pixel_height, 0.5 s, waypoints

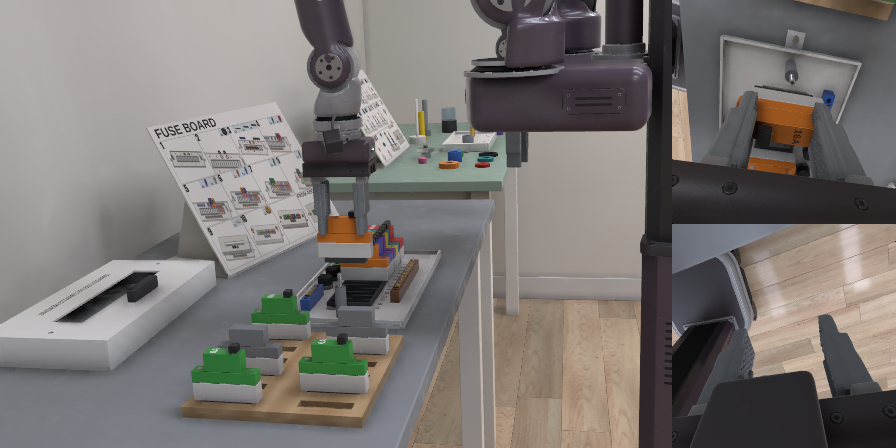R 355 295 1775, 0 100 0, 40 0 92, 58. L -7 282 1212, 0 100 0, -97 0 25, 44. Base. Camera 427, -1 22 97, 100 6 0

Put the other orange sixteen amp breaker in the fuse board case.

R517158132 L353230114501500500490 B500500500
